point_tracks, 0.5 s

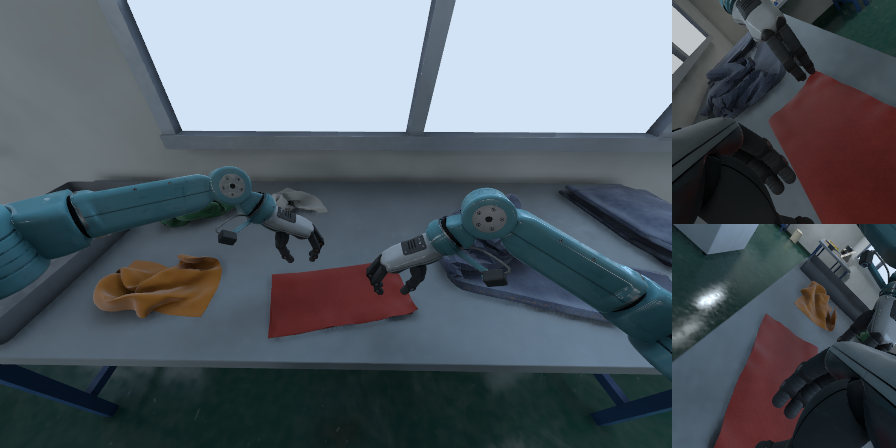R 116 132 459, -4 76 64, -100 -9 5, 34, tips 15 23 124, 21 71 125, 4 71 125. L -82 77 528, 4 76 65, -99 12 -9, 35, tips 15 -22 125, 21 -71 125, 4 -72 126. Base. Head 0 40. Camera 468, 0 -77 -64
0: (405.6, 246.7, 0.382)
1: (404.8, 288.8, 0.458)
2: (378.5, 286.2, 0.461)
3: (0.015, 0.023, 0.124)
4: (0.021, 0.071, 0.125)
5: (0.004, 0.071, 0.125)
10: (292.1, 215.6, 0.450)
11: (288.6, 257.1, 0.525)
12: (311.8, 254.0, 0.530)
13: (0.015, -0.022, 0.125)
14: (0.021, -0.071, 0.125)
15: (0.004, -0.072, 0.126)
base: (0.000, 0.000, 0.000)
head: (0.000, 0.699)

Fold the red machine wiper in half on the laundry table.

0: (354.3, 265.8, 0.389)
1: (361.2, 302.0, 0.469)
2: (335.9, 304.8, 0.461)
3: (0.015, 0.022, 0.124)
5: (0.004, 0.072, 0.125)
10: (327.5, 226.8, 0.470)
11: (319.6, 265.2, 0.545)
12: (340.9, 261.9, 0.551)
13: (0.015, -0.023, 0.125)
14: (0.021, -0.070, 0.125)
15: (0.004, -0.071, 0.126)
